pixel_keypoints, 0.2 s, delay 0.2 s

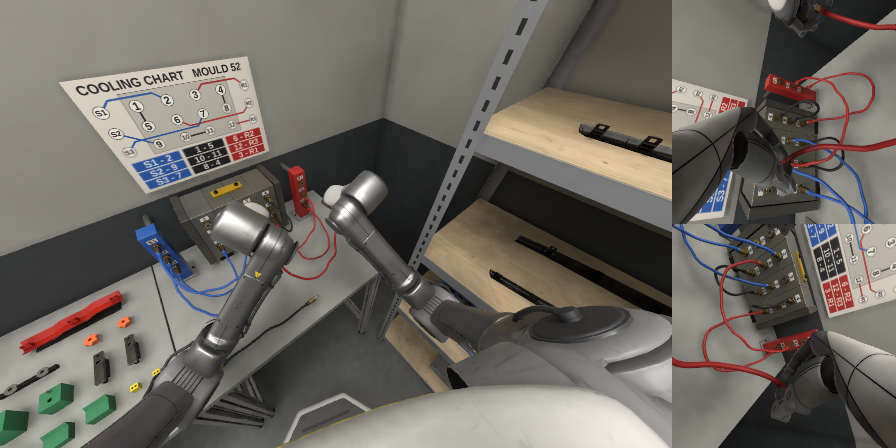R 20 -37 711, 27 29 92, -84 -40 37, 0, tips 18 39 122, 19 61 123, 7 49 70, -11 46 62. L -233 32 612, -49 48 72, -20 75 -64, 0, tips 18 -40 123, 19 -61 124, 7 -49 68, -11 -47 60. Base. Camera 714, 0 -69 -73

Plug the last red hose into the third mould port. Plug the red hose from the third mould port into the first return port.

R494453489508477493502474492t500504499i501495497m500500499r500501500 L427473500415509505418502504t501489496i502510496m500500499r500500501 B500500500
